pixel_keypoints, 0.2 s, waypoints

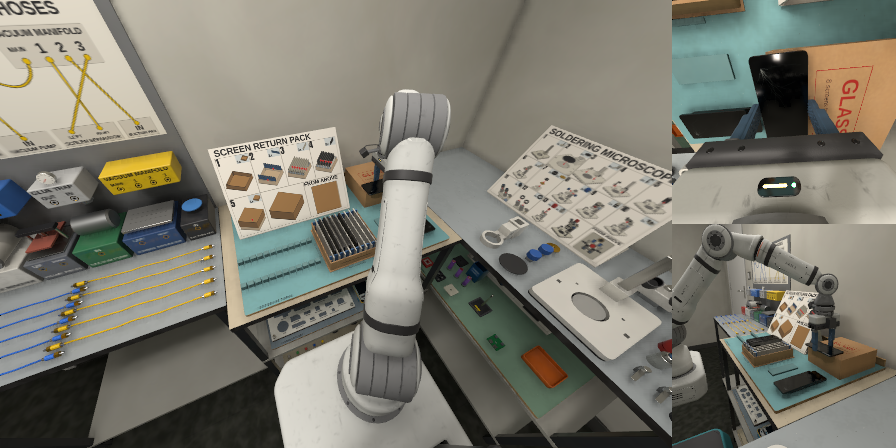R 174 -155 859, 0 69 72, -39 -67 64, 67. Base. Head -23 46. Camera 612, 0 -69 -72

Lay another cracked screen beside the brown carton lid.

R549396500551450494537427505
